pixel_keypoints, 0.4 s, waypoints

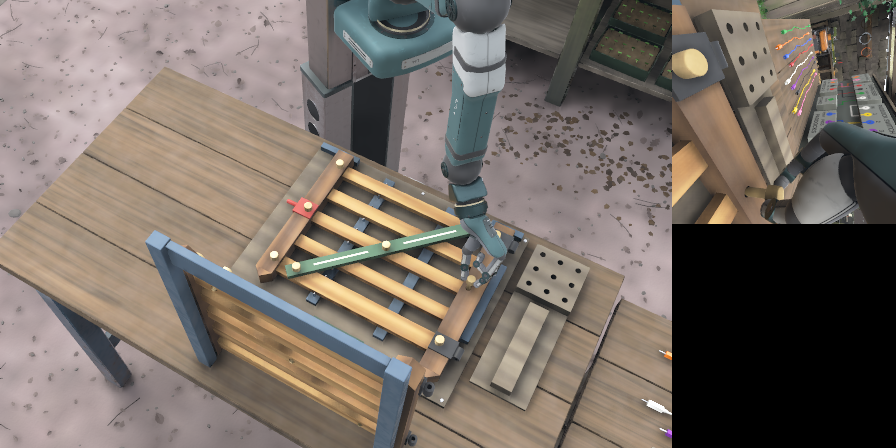R 277 110 1472, -33 84 43, 82 48 -32, 6, tips 16 32 124, 15 61 125, 7 45 63. Base. Camera 1397, 0 -53 -85

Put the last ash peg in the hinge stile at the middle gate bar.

R659507501630576501639583502t500507498i501493498m500500500 B501500501
